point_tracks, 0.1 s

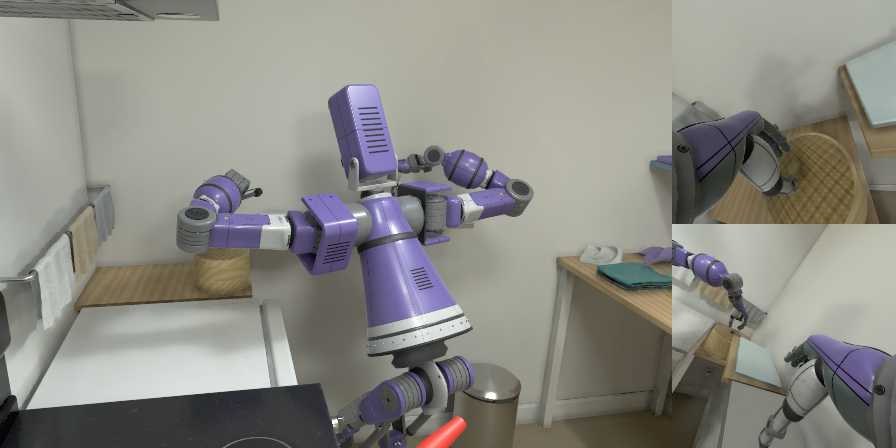R 140 -118 1877, -48 81 33, -86 -51 1, 96, tips 15 -12 123, 21 106 124, 4 106 125, -13 107 122. L -363 32 1762, -7 94 34, 62 31 -72, 37, tips 15 -20 124, 24 -72 125, 6 -72 125, -10 -40 66. Base. Camera 724, 2 -96 -29
0: (394.5, 158.3, 1.837)
1: (391.0, 197.1, 1.876)
2: (361.6, 179.6, 1.878)
3: (0.015, -0.012, 0.123)
4: (0.021, 0.106, 0.124)
5: (0.004, 0.106, 0.125)
6: (-0.013, 0.107, 0.122)
10: (221.5, 197.1, 1.722)
11: (225.6, 235.9, 1.742)
12: (217.2, 230.2, 1.783)
13: (0.015, -0.020, 0.124)
14: (0.024, -0.072, 0.125)
15: (0.006, -0.072, 0.125)
16: (-0.010, -0.040, 0.066)
base: (0.000, 0.000, 0.000)

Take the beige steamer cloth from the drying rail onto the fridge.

0: (394.5, 158.3, 1.837)
1: (391.0, 197.1, 1.876)
2: (361.7, 179.6, 1.877)
10: (227.7, 189.4, 1.696)
11: (230.0, 228.2, 1.727)
12: (221.9, 220.7, 1.767)
13: (0.015, -0.021, 0.124)
14: (0.024, -0.072, 0.126)
15: (0.006, -0.073, 0.125)
16: (-0.010, -0.040, 0.065)
